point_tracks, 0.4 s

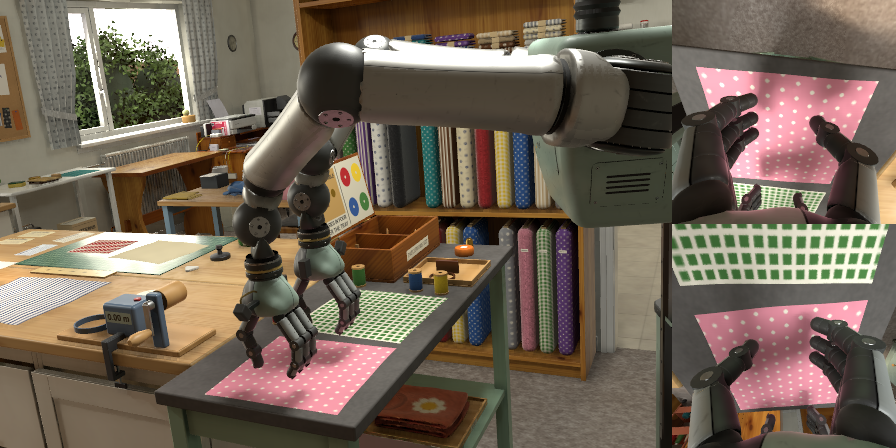R -20 178 1282, 12 97 22, 89 -1 -46, 59, tips 0 -39 145, 23 38 146, 0 38 146, -23 38 146. L -95 224 1132, 12 97 21, -89 1 46, 60, tips 0 40 145, 23 -38 146, 0 -38 146, -23 -38 146. Base. Camera 526, -10 -97 -23
0: (316.0, 257.2, 1.255)
1: (305.9, 317.9, 1.300)
2: (343.6, 320.1, 1.264)
3: (0.000, -0.039, 0.145)
4: (0.023, 0.038, 0.146)
5: (0.000, 0.038, 0.146)
6: (-0.023, 0.038, 0.146)
10: (266.5, 290.2, 1.106)
11: (256.6, 357.6, 1.150)
12: (297.9, 361.6, 1.114)
13: (0.000, 0.040, 0.145)
14: (0.023, -0.038, 0.146)
15: (0.000, -0.038, 0.146)
16: (-0.023, -0.038, 0.146)
base: (0.000, 0.000, 0.000)

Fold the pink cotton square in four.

0: (316.5, 259.1, 1.257)
1: (306.1, 319.6, 1.301)
2: (344.0, 322.0, 1.265)
3: (0.000, -0.040, 0.145)
10: (266.8, 292.5, 1.108)
11: (256.7, 359.6, 1.152)
12: (298.2, 363.7, 1.115)
14: (0.023, -0.039, 0.147)
15: (0.000, -0.039, 0.147)
16: (-0.023, -0.039, 0.147)
